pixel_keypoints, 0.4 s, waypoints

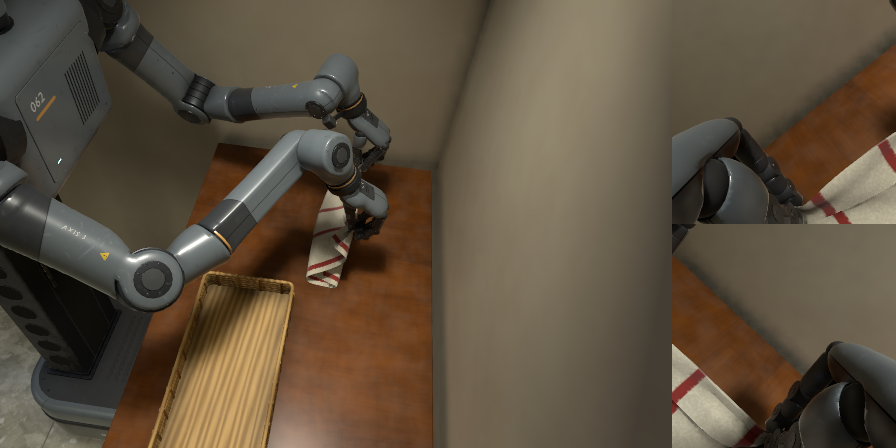R 46 1 1061, -21 62 75, 98 13 16, 0, tips 16 36 124, 24 49 124, 6 48 125, -13 47 121. L 63 -136 1179, -20 61 77, -97 -22 -8, 0, tips 16 -37 125, 24 -50 125, 6 -48 125, -13 -48 121. Base. Camera 943, 8 -63 -77

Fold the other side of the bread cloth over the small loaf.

R545453518520508515531511517t503524491i499488495m500494497r499501500 L546362514525417512534420513t503473489i499514494m500506497r500499500 B500500500
